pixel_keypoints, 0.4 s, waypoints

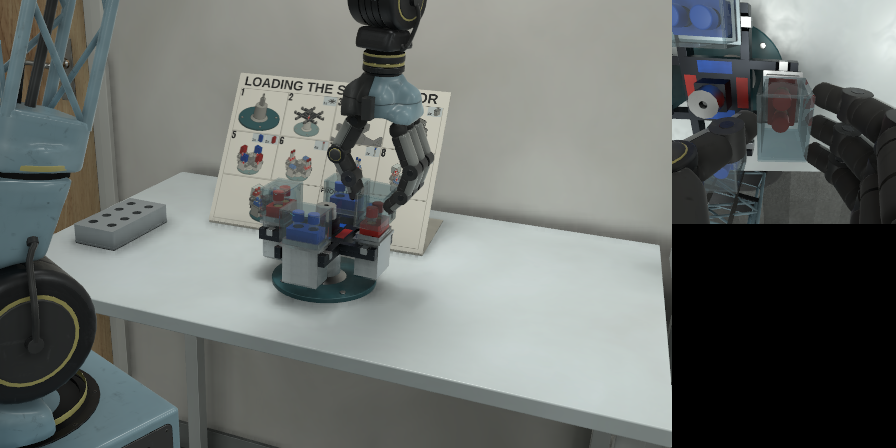R 62 -52 1111, -3 92 38, 92 17 -35, 41, tips 0 -33 175, 30 31 178, 0 31 178, -30 31 178. Base. Camera 514, 3 -93 -36

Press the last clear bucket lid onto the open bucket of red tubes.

R547340497527451497555460502t500508498i500495499m500495499r500496499 B500500500
